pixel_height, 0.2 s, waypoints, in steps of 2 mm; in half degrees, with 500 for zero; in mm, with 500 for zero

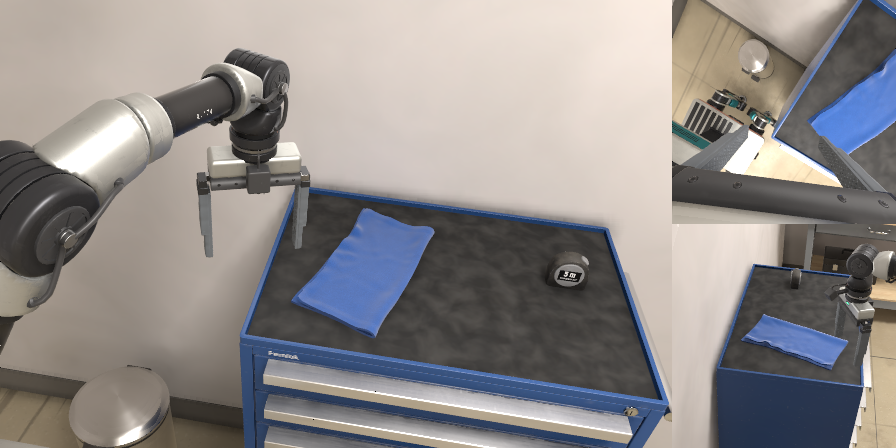R -93 608 747, -3 100 -1, 97 3 26, 128. Camera 1721, 4 60 80, 100 -6 0

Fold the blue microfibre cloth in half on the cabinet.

R247239560500501500500
